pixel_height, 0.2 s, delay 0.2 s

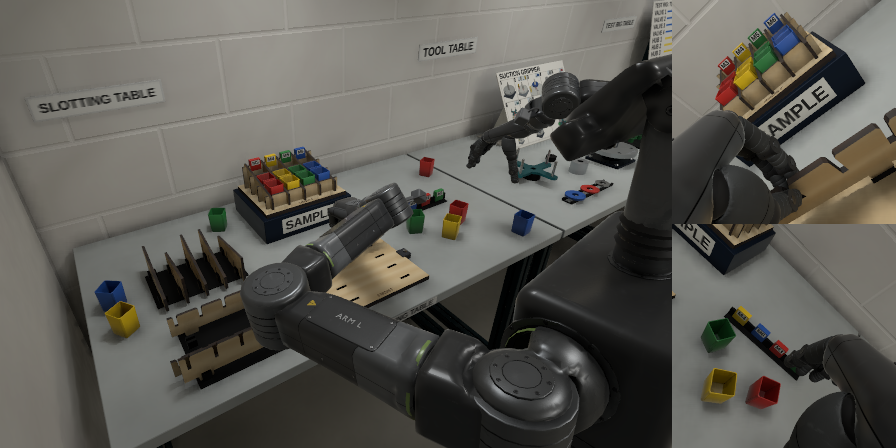R 370 430 927, 0 100 0, -65 0 76, 96, tips 15 -12 123, 21 106 124, 4 106 125, -13 107 122, -28 104 102. L 23 548 836, -17 95 25, 51 30 -80, 0, tips 15 -40 124, 23 -55 125, 7 -55 125, -10 -43 56, -22 -41 51. Base. Camera 634, -1 53 85, 100 1 0

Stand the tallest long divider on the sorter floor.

R491170204 L347236079500500502500t502479491i497512495m498511494r500500500l500500500 B500500500
